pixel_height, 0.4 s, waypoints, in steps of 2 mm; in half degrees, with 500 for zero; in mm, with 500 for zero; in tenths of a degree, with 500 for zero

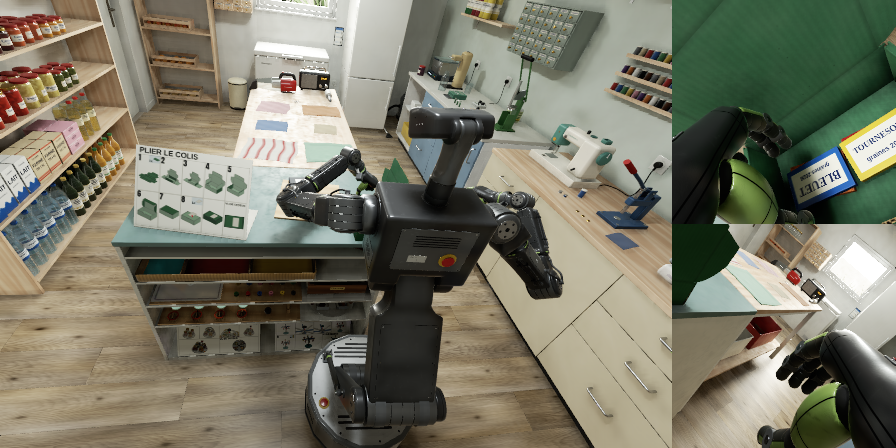R 630 689 1049, -23 91 35, -50 -42 76, 47, tips 15 16 125, 21 77 125, 4 78 125, -12 78 121, -28 80 109. L 225 743 1099, -2 100 4, -98 -1 -18, 63, tips 15 -8 125, 24 -86 125, 6 -85 126, -10 -40 66, -22 -39 60. Base. Camera 1701, 8 63 77, 99 -12 0

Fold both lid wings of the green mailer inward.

R465204506500500500501t500500499m500499500r500500500l500500500 L364194493495494499501t500499500i500500500m500499500r500500500l500500500 B500500500
